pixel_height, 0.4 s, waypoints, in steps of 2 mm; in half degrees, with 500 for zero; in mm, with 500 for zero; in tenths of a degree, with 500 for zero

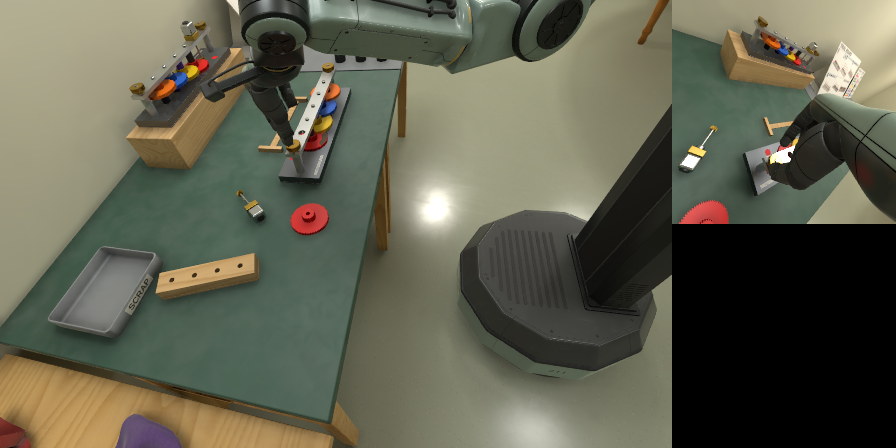R -154 355 506, 3 100 5, -47 -3 88, 17, tips 20 31 148, 20 81 150, 8 52 90, -13 48 80. Base. Camera 1310, -12 78 61, 99 15 0

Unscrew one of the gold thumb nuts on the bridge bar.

R285126476495530504499t500500500i500501500m500500500r500500500 B500500499
